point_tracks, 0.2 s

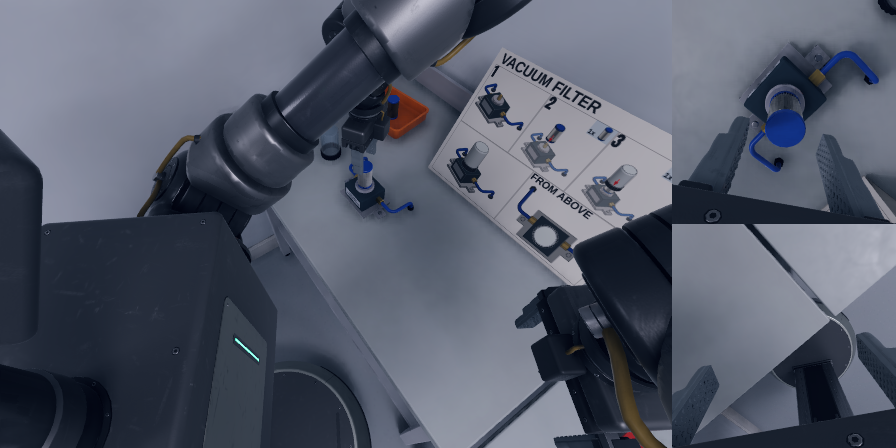R 229 165 373, 6 55 83, 4 83 -56, 110. L 62 -140 735, 6 55 83, 47 -75 47, 55. Base. Camera 1524, -6 -55 -83
0: (614.0, 347.0, 0.273)
1: (525.3, 316.4, 0.409)
2: (571.5, 446.6, 0.337)
10: (364.4, 111.2, 0.636)
11: (371.1, 146.2, 0.753)
12: (356.3, 169.3, 0.718)
base: (0.000, 0.000, 0.000)

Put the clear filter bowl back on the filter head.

0: (614.1, 347.3, 0.273)
1: (525.3, 316.5, 0.409)
2: (571.5, 446.8, 0.337)
10: (360.8, 103.2, 0.637)
11: (368.8, 135.8, 0.760)
12: (352.3, 166.1, 0.713)
